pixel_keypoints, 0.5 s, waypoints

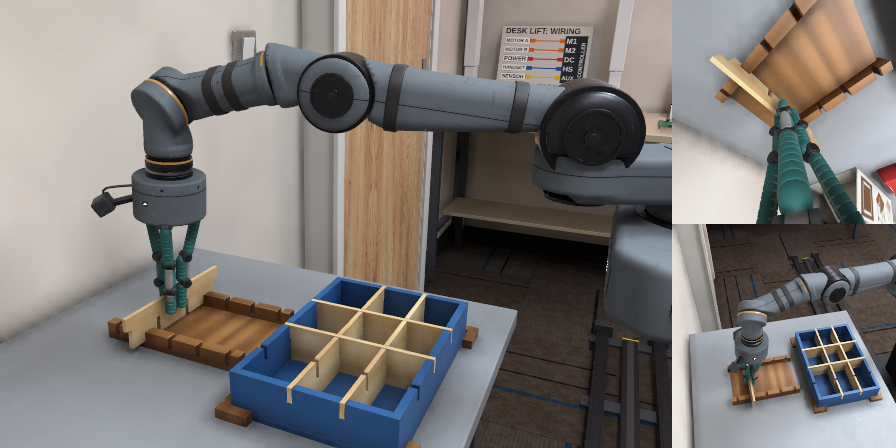R -245 116 895, -8 93 35, 90 21 -38, 11. Base. Camera 447, 0 -95 -32

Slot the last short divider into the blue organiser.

R334424467330539467342544471 B500500500
